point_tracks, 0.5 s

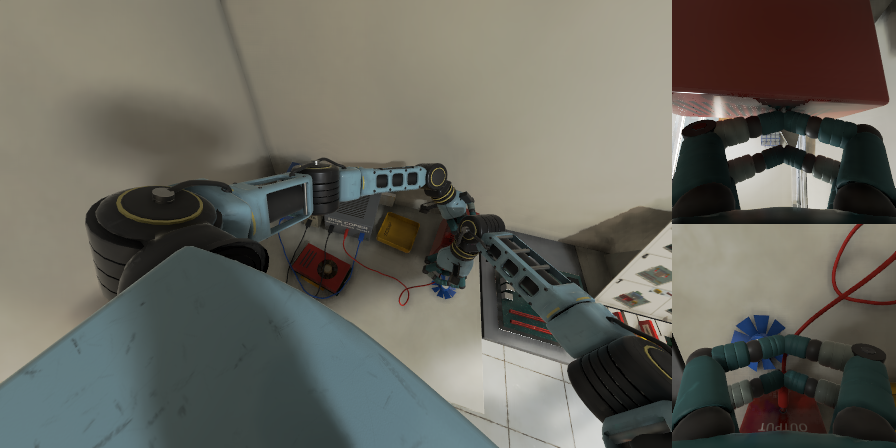R 302 164 662, -11 69 71, -89 -39 24, 0, tips 19 -4 108, 19 5 108, -19 6 107, -19 -7 108. L 395 -2 663, 73 54 42, 31 -81 50, 0, tips 19 4 107, 19 -5 107, -19 -5 108, -19 5 108. Base. Head 40 58. Camera 689, 0 -53 -85
0: (457.6, 254.6, 0.576)
1: (440.7, 280.2, 0.659)
2: (433.9, 277.2, 0.664)
3: (0.019, -0.004, 0.108)
4: (0.019, 0.005, 0.108)
5: (-0.019, 0.006, 0.107)
6: (-0.019, -0.007, 0.108)
10: (447.5, 198.6, 0.612)
11: (468.5, 219.6, 0.668)
12: (468.4, 225.1, 0.658)
13: (0.019, 0.004, 0.107)
14: (0.019, -0.005, 0.107)
15: (-0.019, -0.005, 0.108)
16: (-0.019, 0.005, 0.108)
base: (0.000, 0.000, 0.000)
head: (0.698, 1.013)

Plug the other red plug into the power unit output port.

0: (458.4, 252.3, 0.579)
1: (441.5, 278.1, 0.662)
2: (434.7, 275.1, 0.667)
3: (0.019, 0.006, 0.099)
4: (0.019, -0.012, 0.093)
5: (-0.019, -0.008, 0.094)
6: (-0.019, 0.008, 0.094)
10: (445.9, 199.8, 0.617)
11: (467.1, 220.6, 0.672)
12: (467.0, 226.1, 0.662)
13: (0.019, -0.006, 0.099)
14: (0.019, 0.011, 0.093)
15: (-0.019, 0.011, 0.093)
16: (-0.019, -0.011, 0.093)
